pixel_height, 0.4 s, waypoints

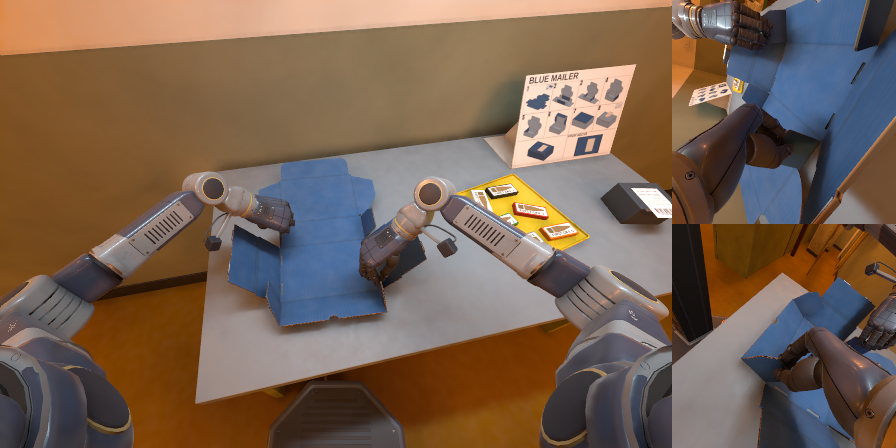R 101 577 278, 6 99 -16, -96 2 -28, 0, tips 17 41 124, 22 53 126, 5 52 124, -14 50 122, -28 50 109. L -150 581 426, 0 91 41, -98 -7 17, 0, tips 17 -42 123, 19 -55 125, 2 -50 126, -12 -48 122, -27 -49 109. Base. Head 0 53. Camera 655, 0 80 60, 100 0 0

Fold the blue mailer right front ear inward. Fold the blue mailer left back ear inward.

R375268053498498503500t503534481i497479490m500493496r502494498l500500500 L280234068530500500500t503469484i500520490m503512493r501506497l500499500 B500500500
